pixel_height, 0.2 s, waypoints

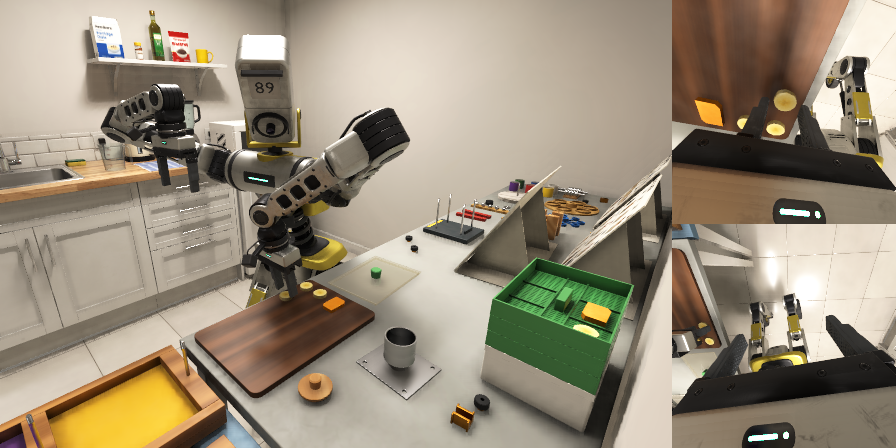R -399 224 896, 0 100 0, -83 0 55, 110. L -119 445 759, 13 98 14, -72 0 69, 41. Base. Camera 486, 0 35 94, 100 0 0

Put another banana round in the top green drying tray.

R179183262 L285290032500500500500 B500500500
